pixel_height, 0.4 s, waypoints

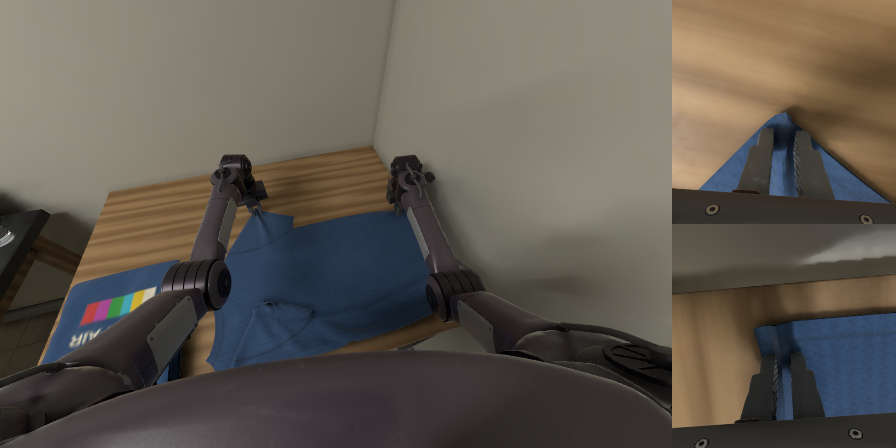R 225 631 513, 13 99 4, 28 1 -96, 10. L -286 632 508, 0 100 1, 92 0 40, 16. Base. Head -5 54. Camera 646, 0 81 58, 100 0 0

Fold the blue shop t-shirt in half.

R397210012500500499492 L256212010499499500494 B500500500
